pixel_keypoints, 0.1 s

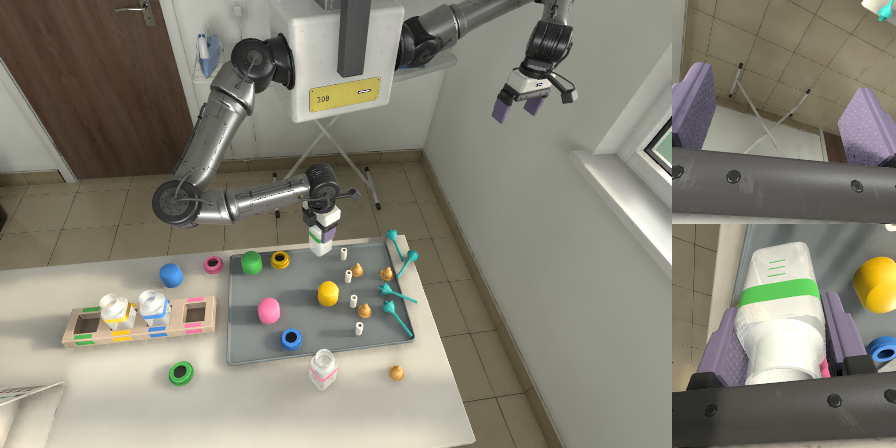R -42 17 1031, -5 66 75, 65 60 -47, 51. L 451 -282 952, -5 65 76, -92 27 -30, 94. Base. Camera 940, 5 -65 -76

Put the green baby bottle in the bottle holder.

R472460476465498477478519480 L699262500 B500500500
